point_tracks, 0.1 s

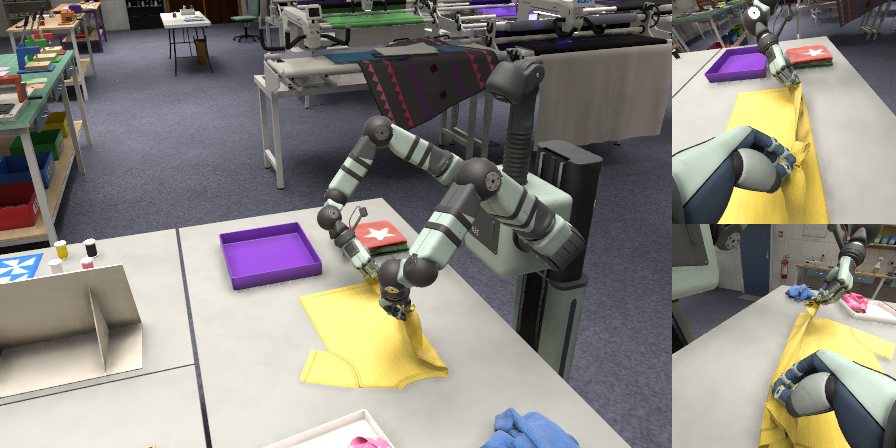R 119 130 1624, 63 59 50, 18 52 -83, 0, tips 14 42 101, 15 52 105, 4 51 105, -10 45 103. L 173 203 1356, 61 61 51, 63 2 -78, 0, tips 12 -44 99, 18 -50 106, 3 -49 105, -11 -43 102. Base. Camera 893, -3 -90 -44
0: (351.0, 244.7, 1.564)
1: (376.4, 266.8, 1.632)
2: (378.1, 271.0, 1.616)
3: (0.014, 0.042, 0.101)
4: (0.015, 0.052, 0.105)
5: (0.004, 0.051, 0.105)
6: (-0.010, 0.045, 0.103)
10: (379.3, 280.2, 1.295)
11: (411.3, 309.5, 1.348)
12: (405.1, 308.3, 1.363)
13: (0.012, -0.044, 0.099)
14: (0.018, -0.050, 0.106)
15: (0.003, -0.049, 0.105)
16: (-0.011, -0.043, 0.102)
base: (0.000, 0.000, 0.000)

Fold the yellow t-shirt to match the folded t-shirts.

0: (349.7, 245.9, 1.564)
1: (375.4, 267.7, 1.633)
2: (377.1, 271.9, 1.616)
3: (0.017, 0.063, 0.086)
4: (0.017, 0.031, 0.096)
5: (0.004, 0.041, 0.100)
6: (-0.010, 0.046, 0.102)
10: (377.4, 282.2, 1.294)
11: (409.4, 311.3, 1.347)
12: (403.2, 310.2, 1.363)
13: (0.017, -0.063, 0.087)
14: (0.017, -0.029, 0.096)
15: (0.004, -0.038, 0.100)
